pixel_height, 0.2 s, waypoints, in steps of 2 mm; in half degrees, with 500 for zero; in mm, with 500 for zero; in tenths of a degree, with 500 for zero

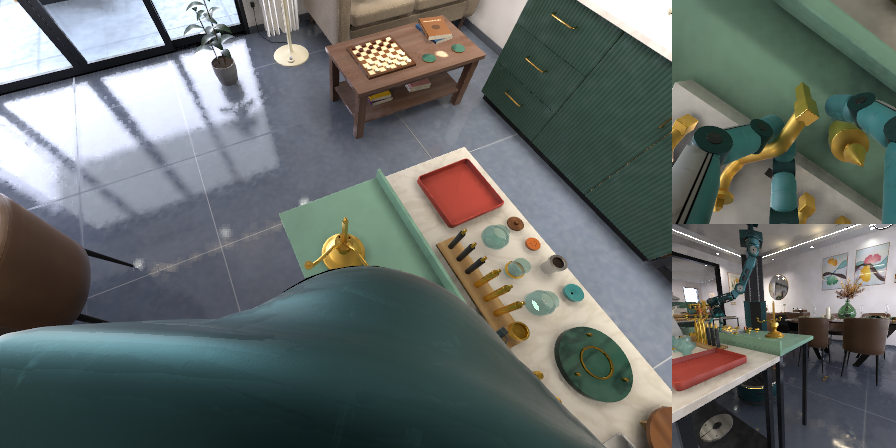R 360 886 43, 5 97 22, 47 17 -86, 24, tips 0 -9 153, 38 22 153, -7 4 155. Base. Camera 1700, 0 89 46, 100 0 0

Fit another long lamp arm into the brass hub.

R465356408505502500498t500501499i500500500m502499499 B500500500
